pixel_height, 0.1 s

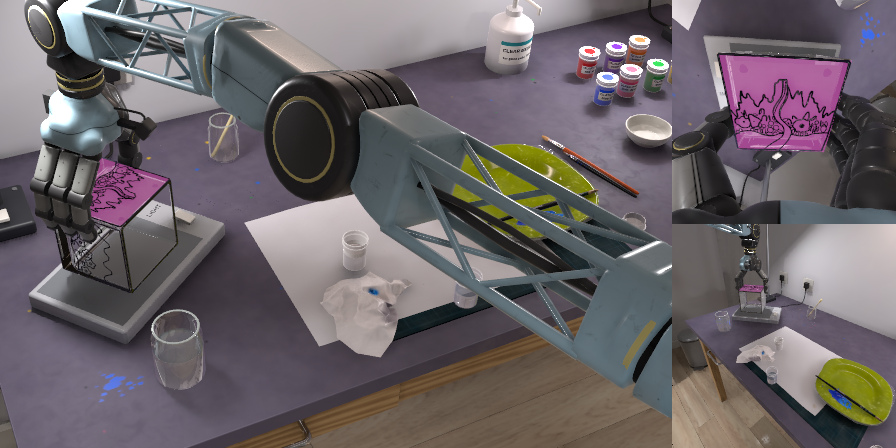R -308 839 1059, 0 100 0, -43 0 -90, 118, tips 0 -74 176, 30 67 178, 0 68 178, -30 68 178. Camera 1000, 2 64 77, 100 -3 0

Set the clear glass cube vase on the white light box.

R100196156501500500485t500524502i500486501m500486501r500485501
